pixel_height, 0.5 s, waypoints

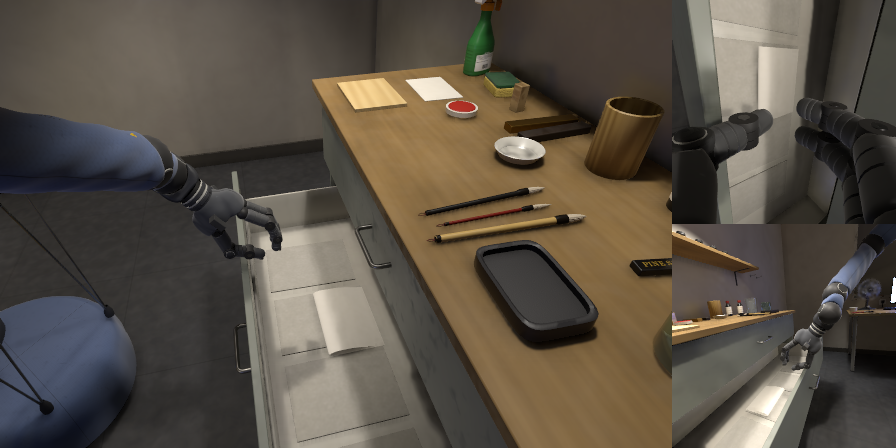R -168 624 731, 59 80 13, 78 -60 19, 22, tips 0 -23 176, 15 21 178, -15 22 178. Camera 890, -1 61 79, 100 2 0

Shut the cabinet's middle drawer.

R217255260502499491498t500501501i500499501m500498501
